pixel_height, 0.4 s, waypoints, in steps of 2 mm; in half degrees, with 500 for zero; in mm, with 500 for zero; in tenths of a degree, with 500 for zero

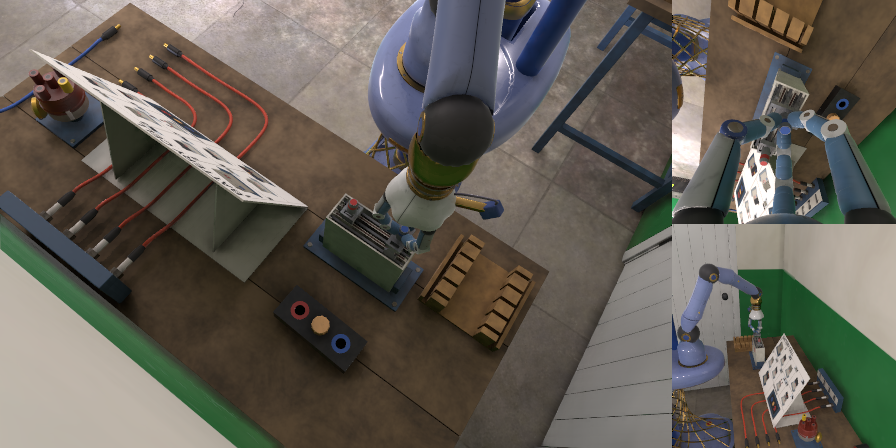R 148 630 279, 0 100 0, -68 0 -73, 10, tips 0 -11 147, 12 7 147, -12 7 147. Base. Camera 1629, 6 91 41, 100 -7 0

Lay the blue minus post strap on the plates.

R404230497500502500490t501516491i478488486m520488487 B500500500
